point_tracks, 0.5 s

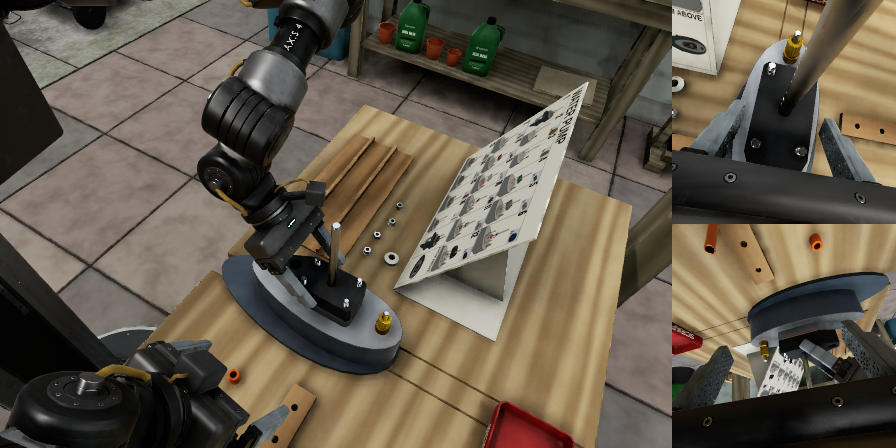R -110 175 465, 31 15 94, -80 -49 34, 110. L -20 81 627, 53 75 40, -50 66 -57, 76. Base. Camera 1468, 5 -63 -77
0: (160.3, 409.5, 0.352)
1: (280.3, 419.3, 0.443)
2: (196.0, 346.3, 0.487)
10: (274.3, 216.3, 0.579)
11: (304.0, 301.4, 0.599)
12: (337.4, 254.6, 0.654)
base: (0.000, 0.000, 0.000)

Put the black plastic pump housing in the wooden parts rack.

10: (277.3, 224.2, 0.591)
11: (306.3, 307.3, 0.612)
12: (338.9, 260.9, 0.666)
